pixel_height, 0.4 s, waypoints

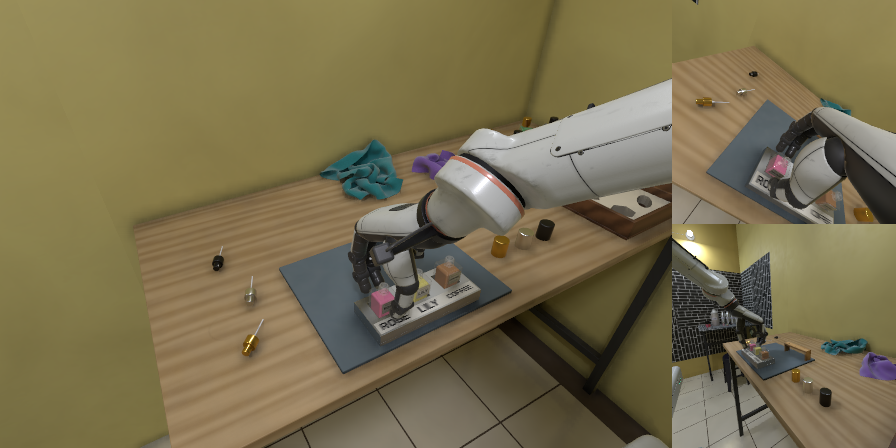R 62 449 441, 0 100 0, -47 0 88, 48, tips 21 32 176, 34 101 178, 9 100 178, -14 57 94, -31 56 85. Camera 513, -2 58 82, 100 3 0

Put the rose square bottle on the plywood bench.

R384293063500500500490t500505500i500494500m500496500r500501499l501500500
